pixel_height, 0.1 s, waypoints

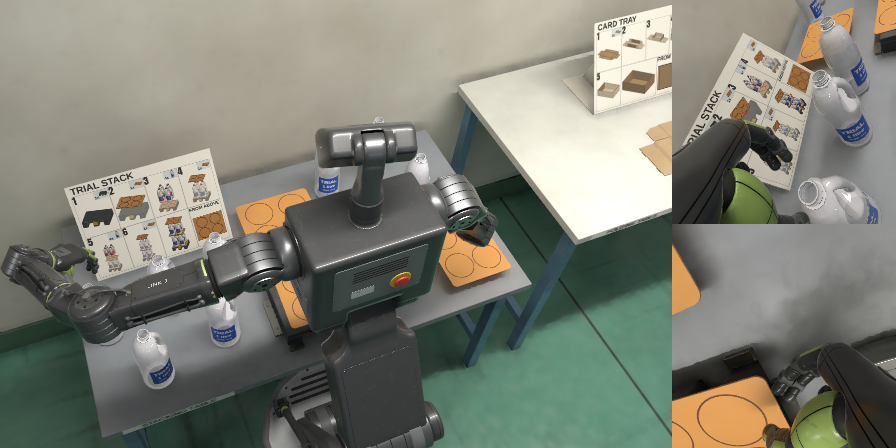R 115 1604 1127, -59 39 -71, 24 92 30, 29, tips 15 25 125, 24 69 125, 7 69 126, -10 40 66, -21 39 60. L -577 1401 897, 0 100 0, -45 0 -89, 51, tips 15 -14 124, 24 -80 126, 6 -80 125, -10 -40 66, -21 -39 60. Base. Camera 1684, 3 79 61, 100 -4 0

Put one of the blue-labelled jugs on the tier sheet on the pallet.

R351256080500500500501t500500500i500500500m500500500r500500500l500500500 L081277284500499500500t500500500i500500500m500500500l500500500 B500500500
